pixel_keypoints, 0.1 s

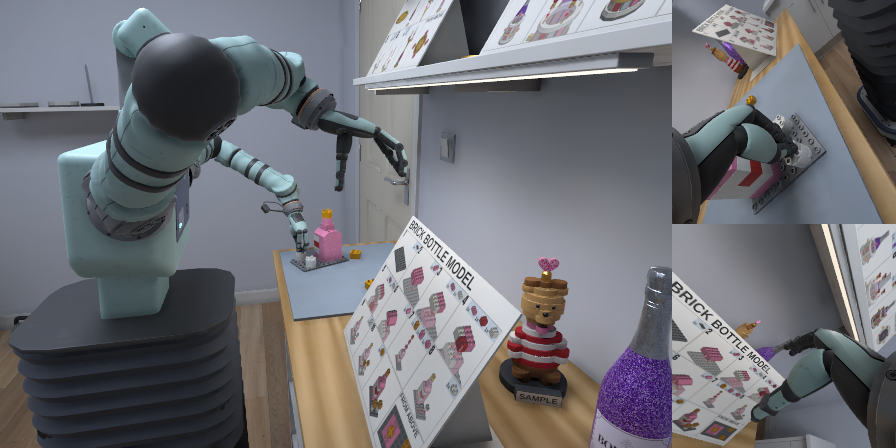R 52 -71 647, 23 97 5, 96 -22 -14, 81, tips 13 -10 103, 18 89 104, 3 89 105. L -113 80 1309, 4 95 30, -54 -23 81, 0, tips 11 -40 102, 17 -35 103, 3 -39 103. Base. Camera 504, -2 -96 -29

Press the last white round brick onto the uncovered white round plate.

R517317503502441502565418502t500500500 L462485503462539502465542502t508468477i497519486m501511493 B500500500
